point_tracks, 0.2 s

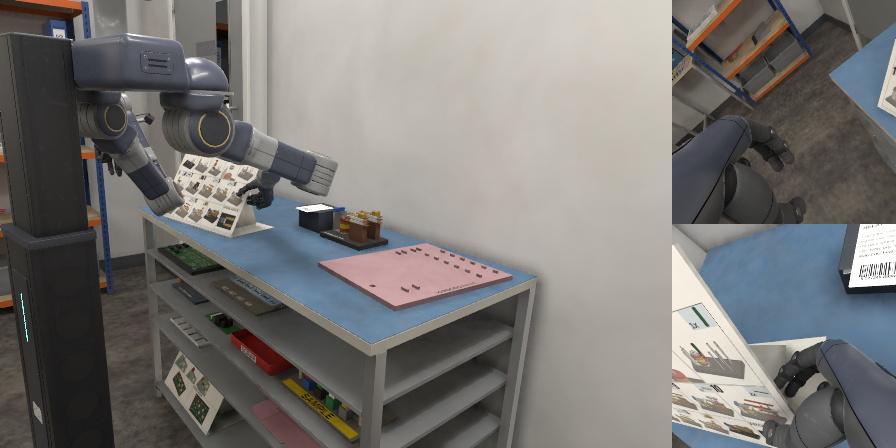R -295 -88 1519, -85 30 43, 52 34 79, 32, tips 15 23 125, 24 70 126, 6 70 125, -10 40 66, -21 40 60. L -706 -170 1500, -3 97 25, 62 22 -75, 35, tips 16 -22 124, 24 -72 125, 7 -72 126, -10 -40 66, -22 -39 59. Base. Camera 428, 4 -97 -25
0: (273.7, 183.4, 1.468)
1: (239.1, 192.8, 1.499)
2: (249.8, 198.9, 1.540)
3: (0.015, 0.023, 0.125)
4: (0.024, 0.070, 0.126)
5: (0.006, 0.070, 0.125)
6: (-0.010, 0.040, 0.066)
7: (-0.021, 0.040, 0.060)
10: (112.7, 132.3, 1.470)
11: (118.2, 171.3, 1.479)
12: (113.6, 169.1, 1.520)
13: (0.016, -0.022, 0.124)
14: (0.024, -0.072, 0.125)
15: (0.007, -0.072, 0.126)
16: (-0.010, -0.040, 0.066)
17: (-0.022, -0.039, 0.059)
base: (0.000, 0.000, 0.000)

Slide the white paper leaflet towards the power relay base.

0: (273.7, 183.3, 1.468)
1: (240.2, 193.4, 1.503)
2: (248.8, 198.3, 1.536)
3: (0.015, 0.028, 0.125)
4: (0.024, 0.064, 0.126)
5: (0.007, 0.065, 0.125)
6: (-0.010, 0.040, 0.065)
7: (-0.022, 0.040, 0.059)
10: (112.7, 132.3, 1.470)
11: (118.2, 171.3, 1.479)
12: (113.5, 169.1, 1.521)
13: (0.016, -0.021, 0.124)
16: (-0.010, -0.040, 0.065)
17: (-0.021, -0.039, 0.059)
